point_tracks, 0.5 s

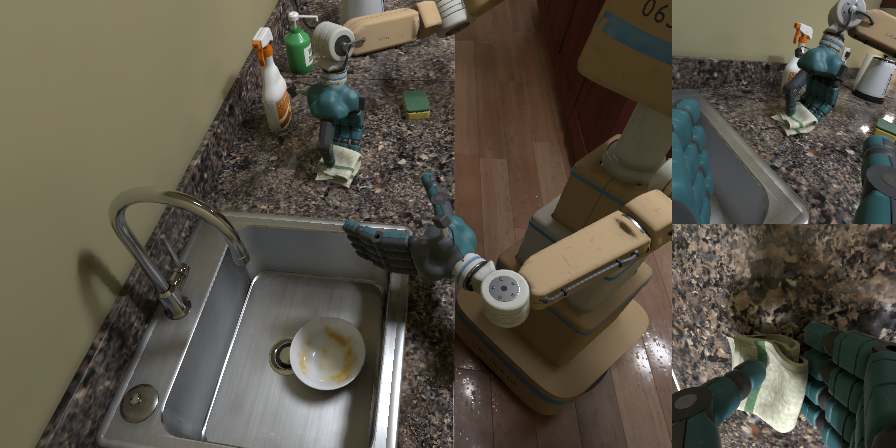R -5 -183 1116, 0 79 61, 32 -58 75, 37, tips 0 -33 181, 43 30 183, 14 30 183, -14 30 183, -43 30 183. L 117 -22 865, -56 -53 64, 76 -63 15, 156, tips 0 97 180, 43 -93 183, 14 -93 183, -14 -93 183, -43 -93 183. Camera 1650, -8 -64 -77
0: (332.8, 105.1, 1.043)
1: (329.3, 155.8, 1.095)
2: (336.6, 145.4, 1.138)
3: (0.000, -0.033, 0.181)
4: (0.043, 0.030, 0.183)
5: (0.014, 0.030, 0.183)
6: (-0.014, 0.030, 0.183)
7: (-0.043, 0.030, 0.183)
10: (438.5, 246.1, 0.788)
11: (427.8, 183.9, 0.878)
12: (360.9, 240.4, 0.852)
13: (0.000, 0.097, 0.180)
14: (0.043, -0.093, 0.183)
15: (0.014, -0.093, 0.183)
16: (-0.014, -0.093, 0.183)
17: (-0.043, -0.093, 0.183)

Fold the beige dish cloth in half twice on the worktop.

0: (321.7, 106.8, 1.005)
1: (321.6, 157.1, 1.075)
2: (330.9, 138.5, 1.118)
3: (0.000, -0.039, 0.181)
4: (0.043, 0.037, 0.184)
5: (0.014, 0.037, 0.184)
6: (-0.014, 0.037, 0.184)
7: (-0.043, 0.037, 0.184)
10: (438.5, 246.2, 0.788)
11: (427.9, 183.9, 0.878)
12: (360.9, 240.4, 0.852)
